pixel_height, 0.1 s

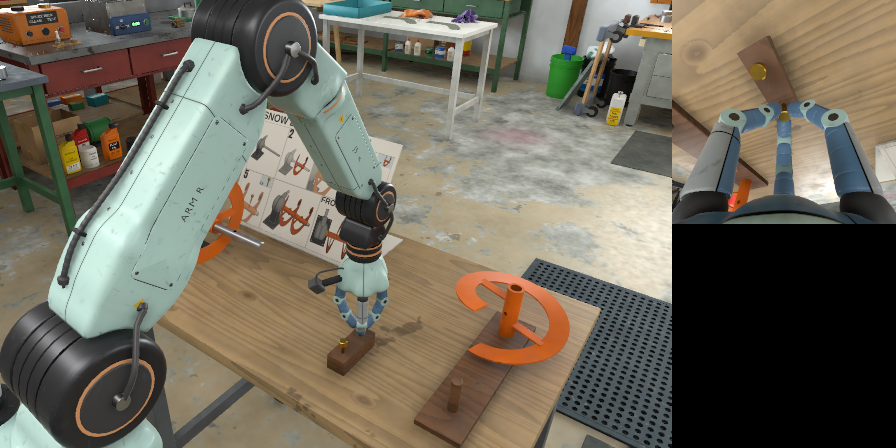R 55 636 760, 1 100 0, 2 0 100, 9, tips 0 -12 146, 11 7 146, -11 6 146. Base. Camera 694, 1 49 87, 100 -2 0

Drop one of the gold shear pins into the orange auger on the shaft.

R360321060500500500491t500510495i488493493m514492492 B500500500
